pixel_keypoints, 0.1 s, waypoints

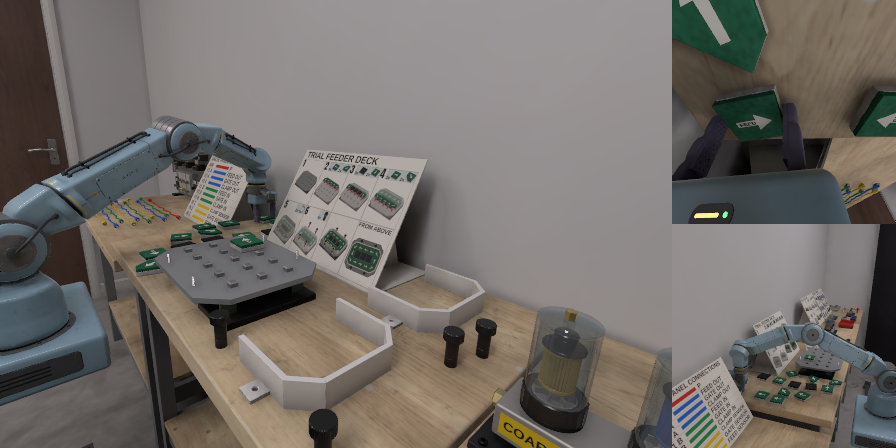R -274 -21 1218, -2 97 25, -61 18 -77, 63. Base. Camera 315, 2 -97 -26

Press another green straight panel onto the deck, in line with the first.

R421439499427488487417492513
